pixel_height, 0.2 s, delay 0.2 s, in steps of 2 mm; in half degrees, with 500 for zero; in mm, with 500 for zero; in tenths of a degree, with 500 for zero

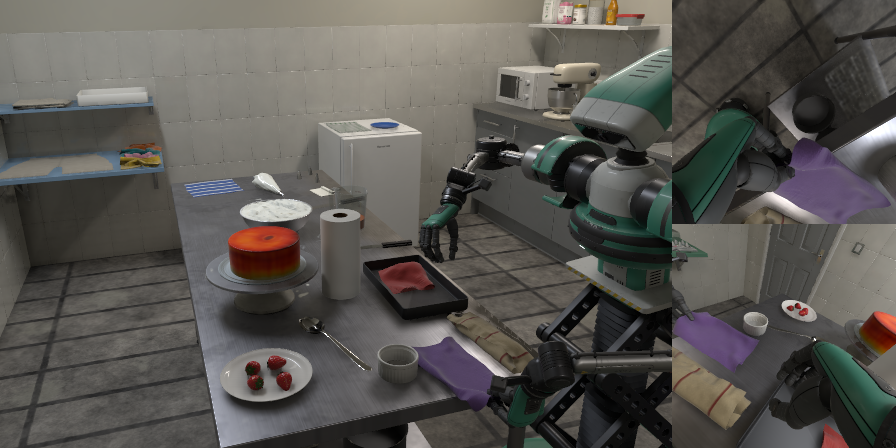R 273 593 1390, 12 94 -33, -84 -8 -54, 26, tips 15 26 124, 21 67 125, 4 67 125, -12 68 122, -28 70 109. L 308 741 1004, -31 34 89, -11 -94 32, 0, tips 14 -39 125, 23 -51 126, 4 -50 126, -13 -47 122, -28 -49 110. Base. Camera 1594, 0 34 94, 100 1 0

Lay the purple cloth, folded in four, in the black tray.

R445255501500500500499t500500501i500500500m501500500r500500500l500501500 L491394429500500500501t503477491i497514494m500507496r500500500l500500500
